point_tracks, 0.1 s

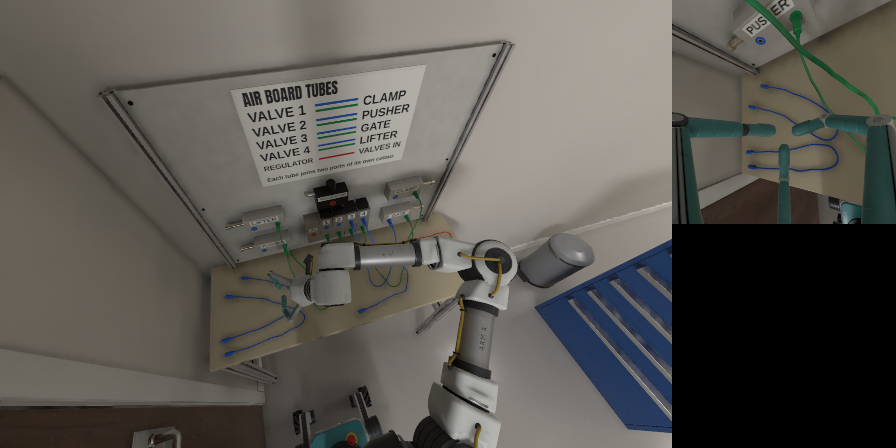R -175 214 778, -58 24 78, 70 64 32, 24, tips 0 -18 168, 16 9 168, -16 9 168. Base. Head -16 53. Camera 864, 0 -59 -80
0: (297.2, 289.3, 0.684)
1: (274.6, 286.3, 0.771)
2: (285.1, 293.9, 0.785)
3: (0.000, -0.018, 0.168)
4: (0.016, 0.009, 0.168)
5: (-0.016, 0.009, 0.168)
base: (0.000, 0.000, 0.000)
head: (-0.287, 0.930)

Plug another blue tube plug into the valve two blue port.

0: (276.8, 291.4, 0.698)
1: (255.7, 293.6, 0.778)
2: (267.5, 299.3, 0.794)
3: (0.000, -0.019, 0.168)
head: (-0.288, 0.931)
